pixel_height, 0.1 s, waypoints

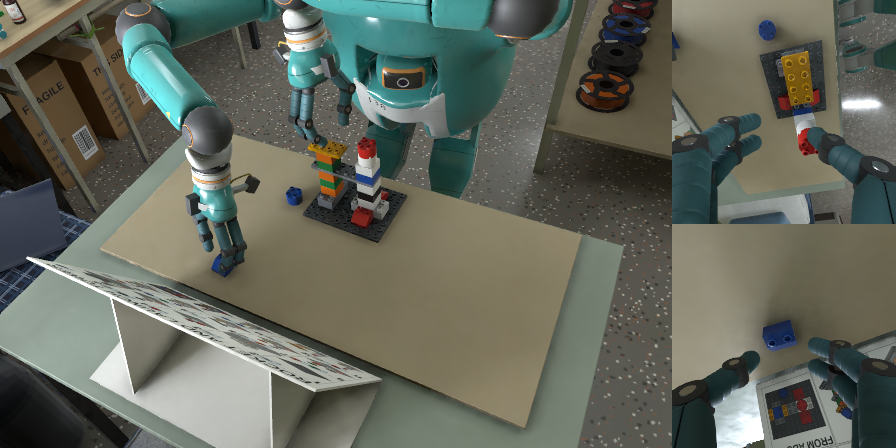R -265 731 597, -14 97 -22, 67 -7 -74, 45, tips 0 -32 146, 12 30 147, -12 31 147. L -57 570 720, 13 99 -11, 70 -1 71, 43, tips 0 31 145, 12 -29 147, -12 -29 147. Base. Camera 784, -6 75 66, 100 8 0

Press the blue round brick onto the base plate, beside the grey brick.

R217252054500500500499t500500500i500501500m500500500 L296123203502503503501t500499500i500500500m500500500 B501500500
